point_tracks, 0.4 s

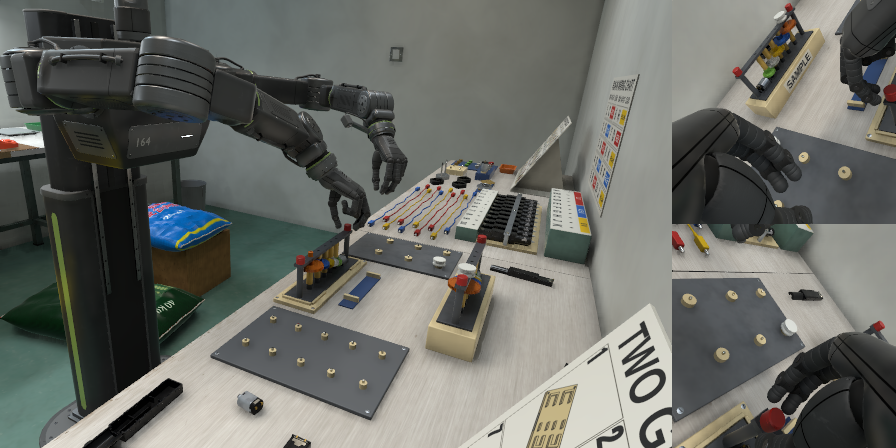R 23 -1 891, -3 95 31, 100 5 -4, 22, tips 12 22 104, 20 57 105, 5 57 105, -9 34 52, -18 34 47. L 102 -83 991, -17 95 25, -52 -31 80, 18, tips 13 -24 104, 20 -55 106, 5 -55 105, -8 -34 55, -18 -33 50. Base. Camera 377, 6 -94 -33
0: (348.6, 164.2, 0.853)
1: (336.1, 222.1, 0.892)
2: (356.7, 223.0, 0.890)
3: (0.012, 0.022, 0.104)
4: (0.020, 0.057, 0.105)
5: (0.005, 0.057, 0.105)
6: (-0.009, 0.034, 0.052)
7: (-0.018, 0.034, 0.047)
10: (390.9, 133.4, 0.961)
11: (375.0, 184.5, 1.006)
12: (385.1, 188.5, 0.976)
13: (0.013, -0.024, 0.104)
14: (0.020, -0.055, 0.106)
15: (0.005, -0.055, 0.105)
16: (-0.008, -0.034, 0.055)
17: (-0.018, -0.033, 0.050)
base: (0.000, 0.000, 0.000)

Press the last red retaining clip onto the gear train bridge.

0: (348.8, 161.7, 0.852)
1: (336.4, 219.9, 0.890)
2: (356.6, 220.8, 0.888)
3: (0.012, 0.023, 0.104)
6: (-0.009, 0.034, 0.055)
7: (-0.018, 0.034, 0.049)
10: (390.9, 133.4, 0.961)
11: (375.0, 184.5, 1.006)
12: (385.1, 188.6, 0.976)
